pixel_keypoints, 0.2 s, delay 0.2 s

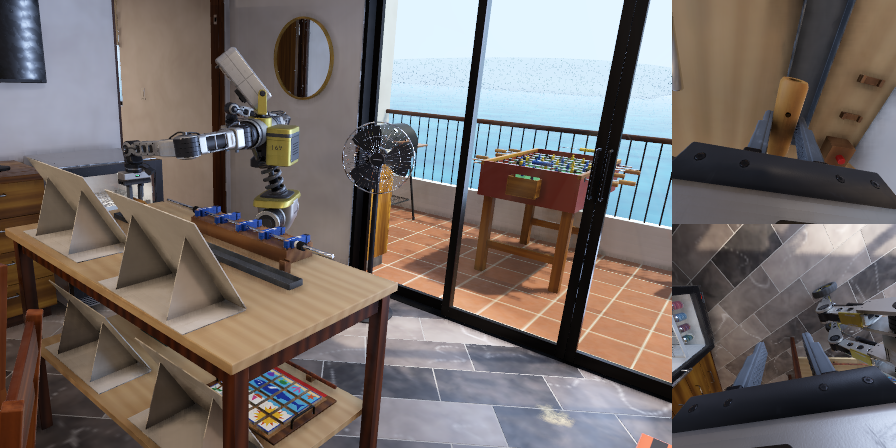R -541 -388 2681, -5 96 28, 90 16 -40, 50. L -790 -90 2032, -6 96 28, -64 18 -74, 30. Base. Camera 610, 5 -96 -29

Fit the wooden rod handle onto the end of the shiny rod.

R396353500 L315412535314455541318454529 B500500500
